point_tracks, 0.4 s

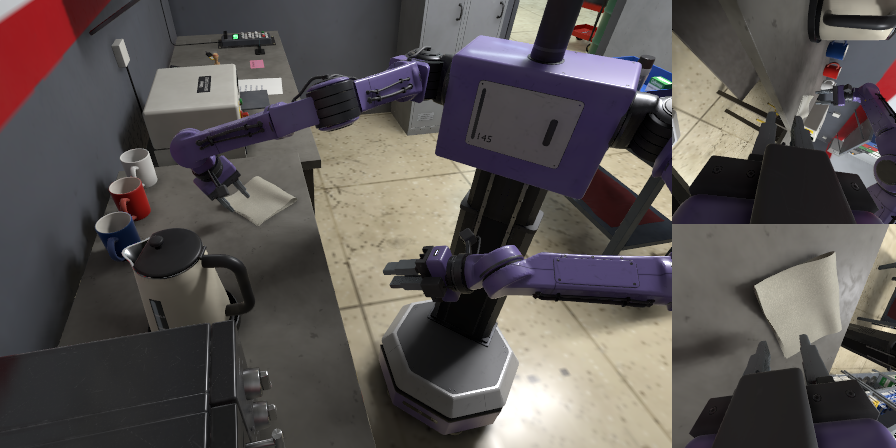R -261 -64 1057, 28 49 82, 71 -69 17, 44. L 115 101 793, -76 11 64, -44 -81 -39, 24. Camera 1613, 0 -75 -66
0: (211.1, 171.2, 0.958)
1: (226.4, 206.9, 1.051)
2: (244.6, 190.4, 1.062)
10: (451.1, 272.7, 0.717)
11: (389.1, 265.7, 0.785)
12: (397.7, 282.7, 0.802)

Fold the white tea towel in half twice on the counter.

0: (226.7, 153.6, 0.971)
1: (230.7, 194.7, 1.055)
2: (257.1, 183.0, 1.066)
10: (451.2, 272.5, 0.717)
11: (389.1, 265.6, 0.785)
12: (397.7, 282.6, 0.802)
